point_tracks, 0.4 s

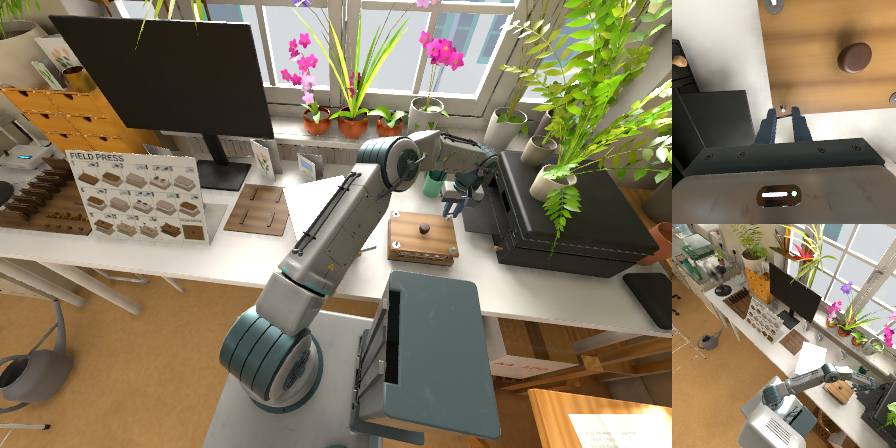R 382 -36 873, 0 61 79, -99 -10 7, 21. Base. Head -80 53. Camera 773, 0 -61 -80
0: (463.3, 186.5, 0.778)
1: (455.6, 212.8, 0.872)
2: (443.0, 211.7, 0.875)
base: (0.000, 0.000, 0.000)
head: (-1.400, 0.919)

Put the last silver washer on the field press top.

0: (463.0, 188.0, 0.780)
1: (452.1, 213.9, 0.874)
2: (446.0, 213.3, 0.876)
